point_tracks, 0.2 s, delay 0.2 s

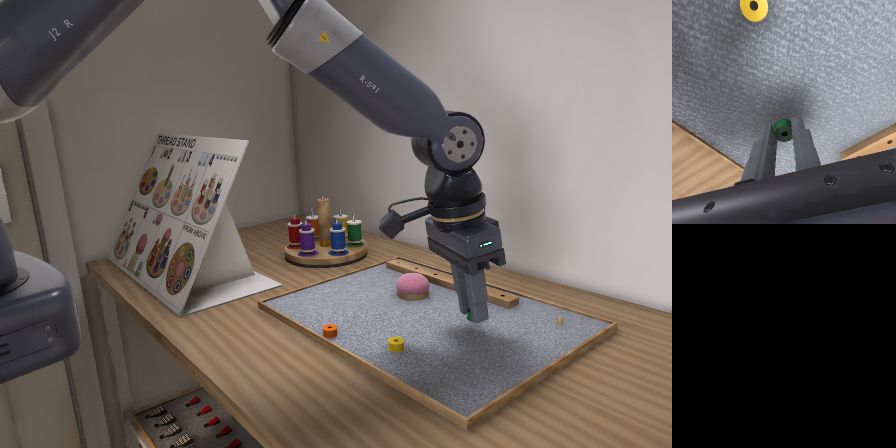R 180 110 673, 22 93 29, -28 -22 93, 19. Base. Camera 333, -5 -97 -25
0: (458.6, 221.3, 0.638)
1: (480.2, 312.5, 0.655)
2: (464.5, 301.3, 0.691)
base: (0.000, 0.000, 0.000)

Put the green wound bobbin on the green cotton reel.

0: (427.1, 194.5, 0.705)
1: (447.1, 277.5, 0.723)
2: (434.7, 269.7, 0.757)
